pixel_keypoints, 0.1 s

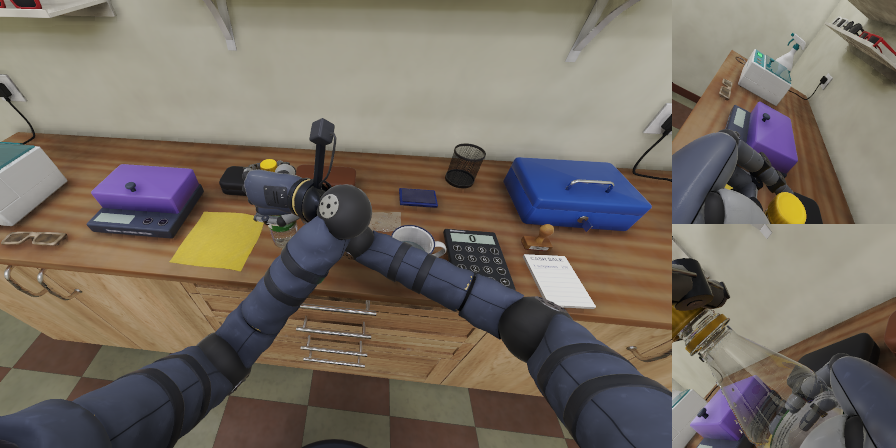R -163 -31 622, -99 14 7, -6 -78 62, 12, tips 18 22 122, 20 53 122, 5 44 124, -12 51 119, -27 63 109. L -125 -106 534, -17 -46 87, 98 -13 12, 14, tips 16 -26 124, 16 -65 126, 6 -45 63, -10 -43 56, -22 -41 51. Camera 1367, 0 -69 -72

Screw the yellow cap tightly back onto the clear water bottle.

R479465500424482506425472495t503539486i500482493m501490495r500500500l500497499 L429449503437414501427416504t500491498i501509497m500500500r500501500l500500500
